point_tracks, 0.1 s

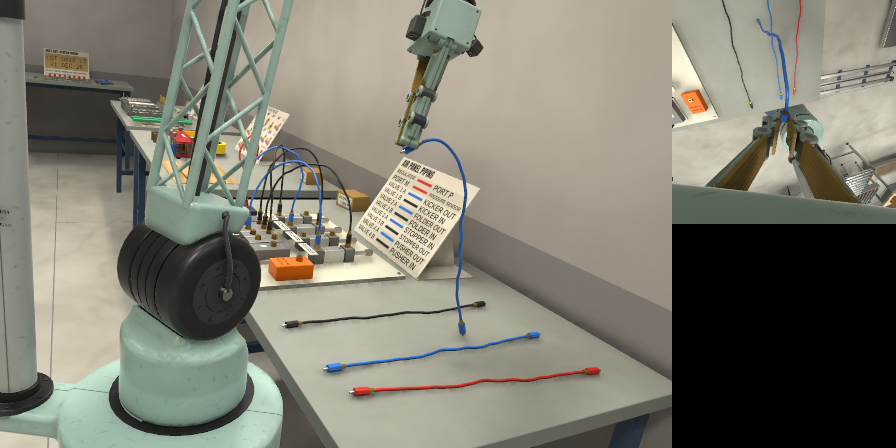R 134 -163 965, -31 95 -4, 23 3 -97, 13. Base. Camera 534, 13 -95 -29
0: (428.2, 71.9, 0.970)
1: (405.0, 134.7, 0.982)
2: (411.6, 132.4, 0.949)
base: (0.000, 0.000, 0.000)

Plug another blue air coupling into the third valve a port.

0: (428.5, 45.9, 0.983)
1: (409.7, 109.6, 1.000)
2: (411.4, 107.9, 0.980)
